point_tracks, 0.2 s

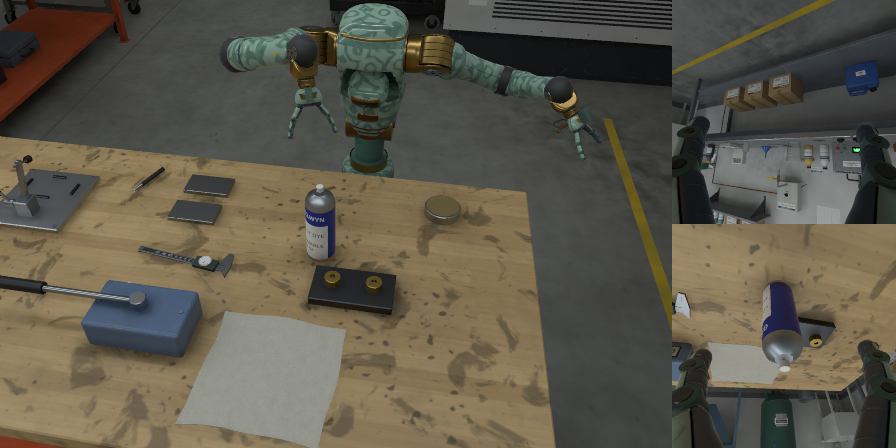R -51 -202 1264, 11 93 36, 99 -14 8, 83, tips 0 -50 96, 0 49 97. L 652 -194 1472, 53 84 12, 66 -50 56, 83, tips 0 50 96, 0 -49 97. Camera 1829, 0 -75 -67
0: (304.7, 75.3, 1.220)
1: (288.2, 134.0, 1.260)
2: (334.7, 127.9, 1.268)
3: (0.000, -0.050, 0.096)
4: (0.000, 0.049, 0.097)
10: (567.5, 106.7, 1.457)
11: (598.2, 138.9, 1.501)
12: (581.3, 156.1, 1.443)
13: (0.000, 0.050, 0.096)
14: (0.000, -0.049, 0.097)

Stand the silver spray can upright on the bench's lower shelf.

0: (303.3, 95.7, 1.244)
1: (290.7, 155.0, 1.263)
2: (336.3, 146.0, 1.276)
10: (567.5, 106.7, 1.457)
11: (598.2, 138.8, 1.501)
12: (581.3, 156.0, 1.443)
